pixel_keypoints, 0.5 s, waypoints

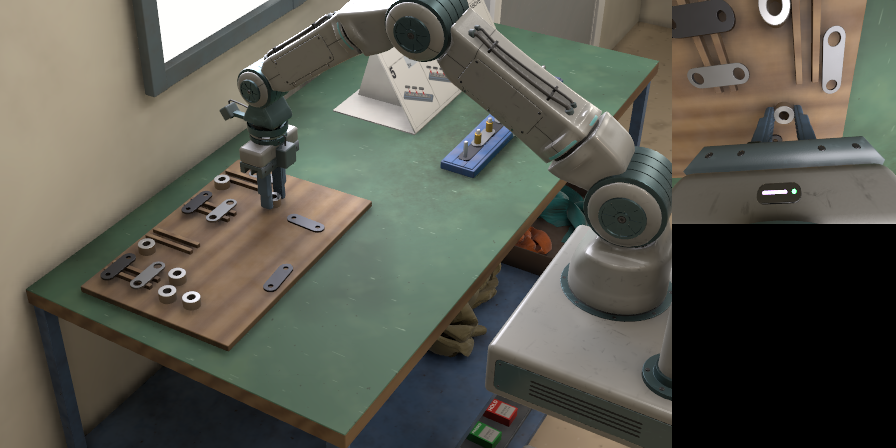R -111 -48 1852, 3 82 57, 53 -49 69, 28. Base. Camera 1058, -2 -82 -58

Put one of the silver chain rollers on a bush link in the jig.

R454314489452412492464398488 B501500500
